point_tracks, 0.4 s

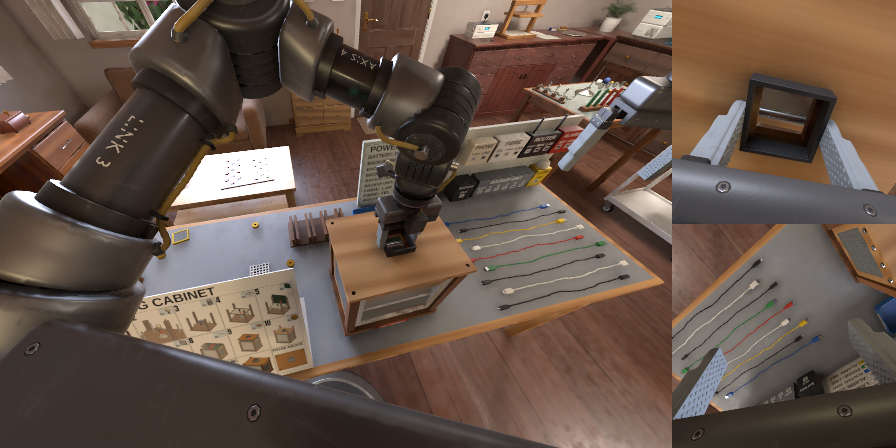R 449 -95 369, 0 64 77, -98 -16 13, 110. L 135 34 498, 0 64 77, 97 -19 15, 65. Base. Head 12 50. Camera 1454, 0 -64 -77
0: (698.7, 83.9, 0.277)
1: (654.0, 170.4, 0.360)
2: (563.9, 160.6, 0.377)
10: (409.4, 199.4, 0.406)
11: (413.4, 234.6, 0.504)
12: (377.9, 242.2, 0.492)
base: (0.000, 0.000, 0.000)
head: (0.207, 0.874)

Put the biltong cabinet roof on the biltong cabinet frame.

0: (699.4, 83.6, 0.276)
1: (654.4, 170.4, 0.359)
2: (564.1, 160.6, 0.376)
10: (409.0, 200.8, 0.409)
11: (410.5, 236.0, 0.506)
12: (380.2, 242.6, 0.495)
